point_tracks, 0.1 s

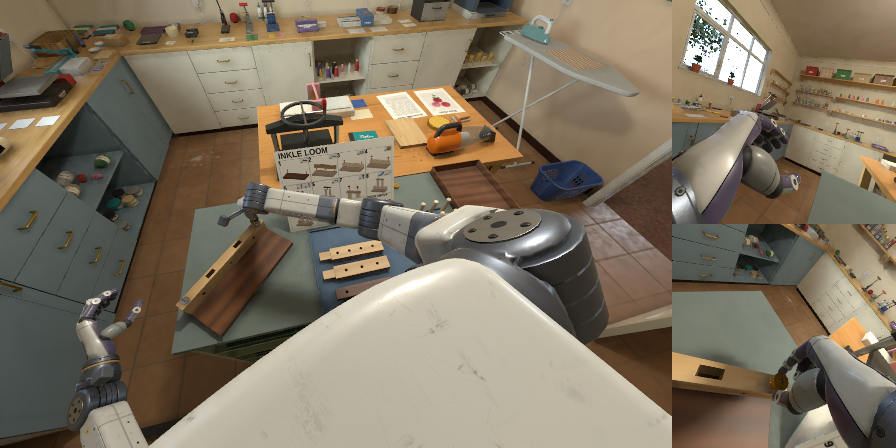R -289 -13 802, -1 56 83, -67 -62 41, 11, tips 12 28 125, 17 64 125, 6 45 73, -10 41 66, -22 40 59. L -553 198 597, 12 -60 79, 79 54 29, 46, tips 15 -16 124, 20 -77 125, 4 -77 125, -13 -78 121, -28 -80 109. Base. Camera 1611, 0 -56 -83
0: (241.9, 196.9, 0.703)
1: (255.3, 222.0, 0.796)
2: (250.7, 216.6, 0.809)
3: (0.012, 0.028, 0.125)
4: (0.017, 0.064, 0.125)
5: (0.006, 0.045, 0.073)
6: (-0.010, 0.041, 0.066)
7: (-0.022, 0.040, 0.059)
10: (77.9, 345.5, 0.503)
11: (137.3, 304.0, 0.607)
12: (110.5, 292.8, 0.588)
13: (0.015, -0.016, 0.124)
14: (0.020, -0.077, 0.125)
15: (0.004, -0.077, 0.125)
16: (-0.013, -0.078, 0.121)
17: (-0.028, -0.080, 0.109)
base: (0.000, 0.000, 0.000)

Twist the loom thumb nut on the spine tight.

0: (241.7, 196.9, 0.703)
1: (254.3, 221.1, 0.798)
2: (251.4, 217.6, 0.806)
3: (0.017, 0.027, 0.125)
4: (0.015, 0.067, 0.125)
7: (-0.021, 0.040, 0.060)
10: (77.8, 345.6, 0.503)
11: (137.3, 304.1, 0.607)
12: (110.4, 292.8, 0.587)
15: (0.004, -0.078, 0.125)
16: (-0.013, -0.077, 0.121)
17: (-0.028, -0.080, 0.110)
